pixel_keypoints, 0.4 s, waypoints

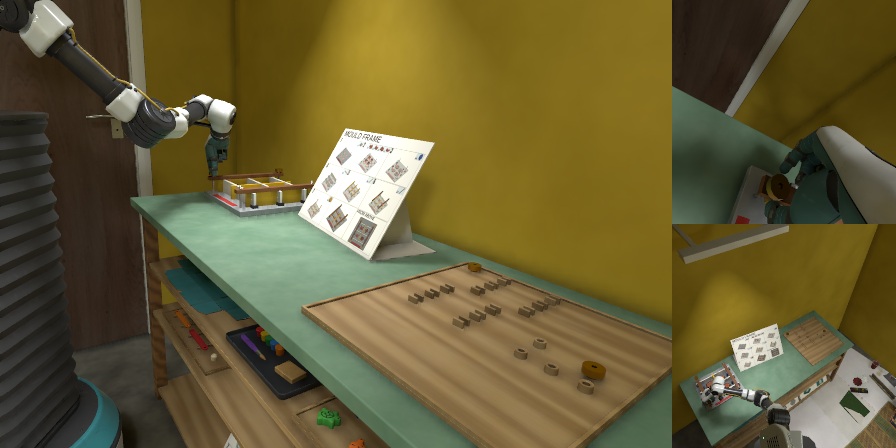R -418 -179 1498, -5 96 27, -44 -27 86, 20, tips 15 22 124, 15 71 125, 6 43 74, -10 40 66, -21 39 60. Base. Camera 1126, 5 -96 -27

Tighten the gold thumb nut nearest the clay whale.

R376367500378422502376419497t500504500i500496500m500500500r500500500l500500499 B500500500
